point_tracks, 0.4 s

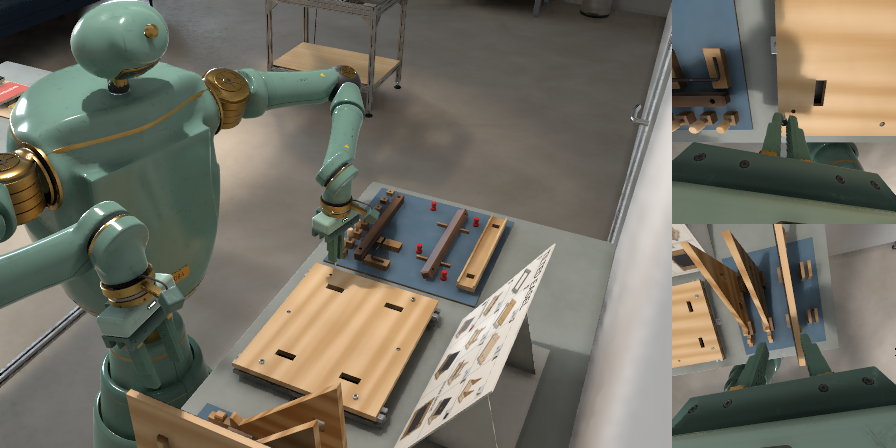R -241 198 980, 21 87 45, -40 49 -77, 45. L -2 69 1587, -2 82 57, -63 44 -65, 9. Base. Camera 1037, 2 -82 -56
0: (133.3, 294.2, 0.926)
1: (175.5, 350.5, 1.005)
2: (148.1, 380.7, 0.955)
10: (335.2, 209.5, 1.519)
11: (330.3, 256.7, 1.578)
12: (338.3, 250.8, 1.596)
base: (0.000, 0.000, 0.000)

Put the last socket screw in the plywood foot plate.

0: (133.4, 294.2, 0.926)
1: (175.7, 350.4, 1.005)
2: (148.3, 380.6, 0.955)
10: (332.0, 213.8, 1.509)
11: (327.1, 261.0, 1.568)
12: (334.7, 255.7, 1.585)
